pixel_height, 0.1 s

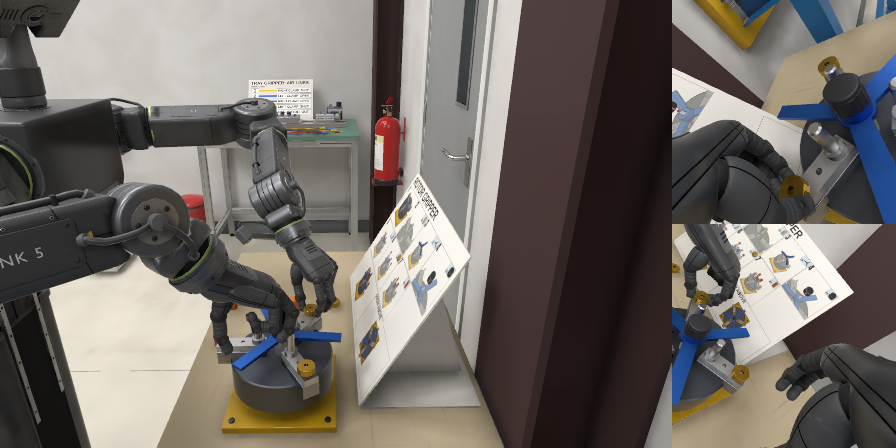R -101 331 456, 0 100 0, 90 0 44, 51, tips 13 7 104, 20 71 105, 5 71 105, -8 34 55, -18 33 50. L -45 426 674, 0 100 0, -74 0 67, 15, tips 20 -24 104, 16 -55 105, 3 -50 104, -8 -34 48, -18 -34 43. Base. Camera 542, 0 38 93, 100 1 0

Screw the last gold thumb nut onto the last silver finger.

R253338211500500500501t499500500i500500500m500501499l501500499 L311306117500520500485t496458475i501524489m501516491r500499500l500500500 B500500500
